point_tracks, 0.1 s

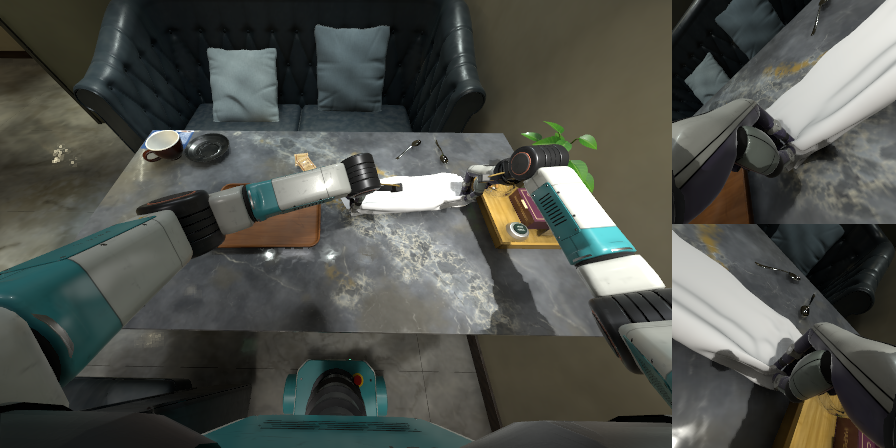R 397 -86 681, 0 63 77, -6 -77 63, 0, tips 16 40 121, 23 55 121, 6 55 123, -8 29 64, -17 31 57. L 56 -57 662, 0 63 78, 7 78 -63, 0, tips 18 -43 120, 24 -56 122, 6 -53 122, -8 -29 64, -17 -31 57. Camera 564, 0 -53 -85
0: (486.0, 161.1, 0.588)
1: (467.1, 196.9, 0.675)
2: (464.2, 192.3, 0.687)
3: (0.016, 0.040, 0.121)
4: (0.023, 0.055, 0.121)
5: (0.006, 0.055, 0.123)
6: (-0.008, 0.029, 0.064)
7: (-0.017, 0.031, 0.057)
10: (357.0, 171.0, 0.569)
11: (354.4, 206.3, 0.656)
12: (353.6, 201.4, 0.669)
13: (0.018, -0.043, 0.120)
14: (0.024, -0.056, 0.122)
15: (0.006, -0.053, 0.122)
16: (-0.008, -0.029, 0.064)
17: (-0.017, -0.031, 0.057)

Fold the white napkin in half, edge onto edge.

0: (485.2, 162.8, 0.592)
1: (466.4, 198.2, 0.678)
2: (463.6, 193.6, 0.691)
3: (0.016, 0.052, 0.117)
4: (0.022, 0.049, 0.119)
5: (0.005, 0.049, 0.120)
6: (-0.008, 0.029, 0.063)
7: (-0.016, 0.031, 0.057)
10: (356.9, 172.8, 0.572)
11: (354.4, 207.6, 0.660)
12: (353.6, 202.7, 0.672)
13: (0.017, -0.052, 0.117)
14: (0.022, -0.049, 0.120)
15: (0.006, -0.047, 0.119)
16: (-0.008, -0.029, 0.063)
